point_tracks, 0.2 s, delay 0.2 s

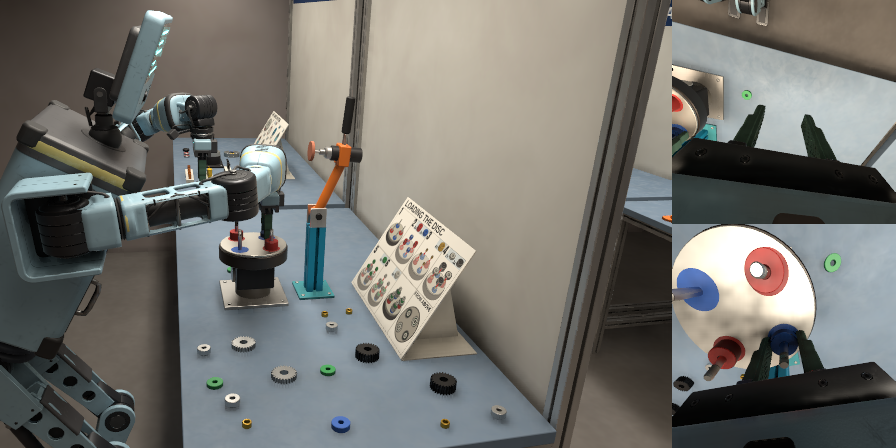R -192 22 1616, -6 95 32, -27 -32 91, 35. L -401 -140 1760, -6 94 32, -27 -33 91, 52. Base. Camera 719, 6 -95 -32
0: (266.3, 189.1, 1.578)
1: (267.0, 234.5, 1.592)
2: (263.8, 227.8, 1.641)
10: (200.6, 136.6, 1.721)
11: (200.4, 173.3, 1.792)
12: (201.8, 179.4, 1.727)
base: (0.000, 0.000, 0.000)

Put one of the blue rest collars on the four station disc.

0: (266.3, 190.0, 1.579)
1: (266.0, 233.2, 1.608)
2: (264.8, 230.8, 1.626)
